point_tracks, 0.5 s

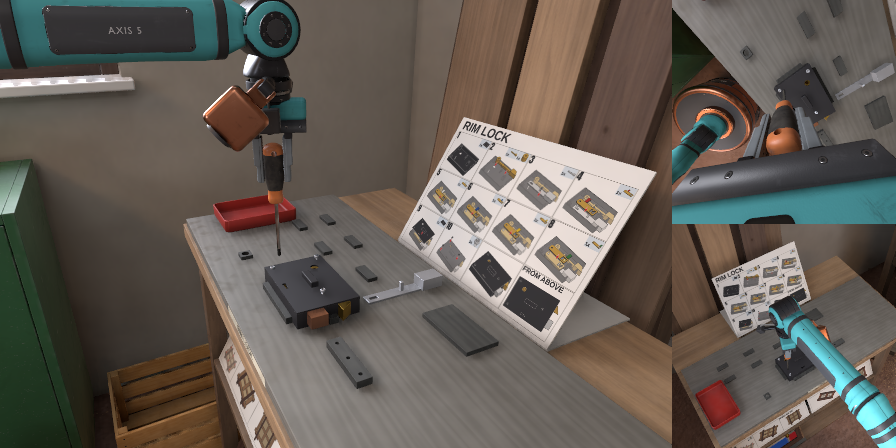R -102 -83 802, 1 91 41, 100 -3 5, 33. Camera 478, 0 -91 -41
0: (269.0, 99.2, 0.753)
1: (257.4, 173.3, 0.801)
2: (289.4, 172.5, 0.804)

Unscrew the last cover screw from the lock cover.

0: (262.9, 99.1, 0.750)
1: (258.6, 170.6, 0.812)
2: (276.1, 175.9, 0.786)
